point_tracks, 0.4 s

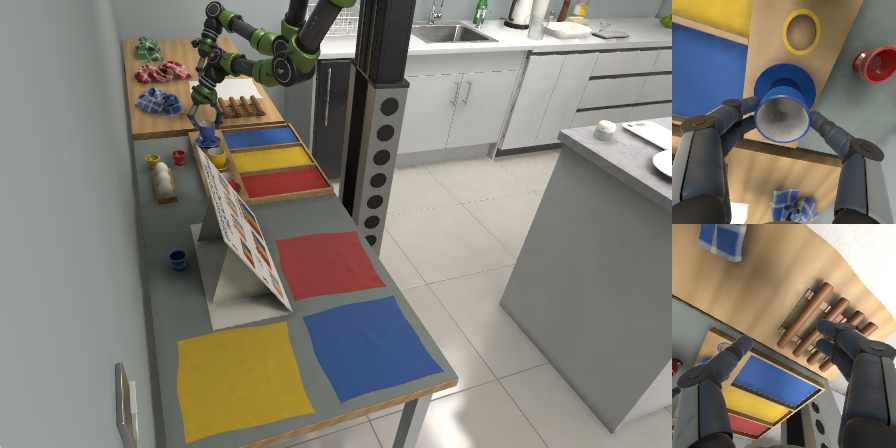R -502 -587 1908, -7 80 59, 48 -49 72, 70, tips 0 -44 146, 12 43 147, -12 43 147. L -470 -359 1734, -9 80 60, -85 26 -46, 51, tips 0 34 145, 12 -34 146, -12 -35 147. Base. Camera 1685, 8 -80 -60
0: (206.8, 45.5, 1.836)
1: (201.7, 79.3, 1.875)
2: (216.9, 73.2, 1.940)
3: (0.000, -0.044, 0.146)
4: (0.012, 0.043, 0.147)
5: (-0.012, 0.043, 0.147)
10: (203.1, 92.6, 1.662)
11: (196.1, 125.8, 1.717)
12: (215.3, 122.7, 1.750)
13: (0.000, 0.034, 0.145)
14: (0.012, -0.034, 0.146)
15: (-0.012, -0.035, 0.147)
base: (0.000, 0.000, 0.000)

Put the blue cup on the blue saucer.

0: (206.9, 45.5, 1.836)
1: (201.8, 79.2, 1.875)
2: (216.8, 73.1, 1.940)
10: (203.0, 93.5, 1.662)
11: (198.0, 126.4, 1.721)
12: (213.2, 123.9, 1.747)
13: (0.000, 0.026, 0.144)
14: (0.012, -0.028, 0.145)
15: (-0.012, -0.027, 0.145)
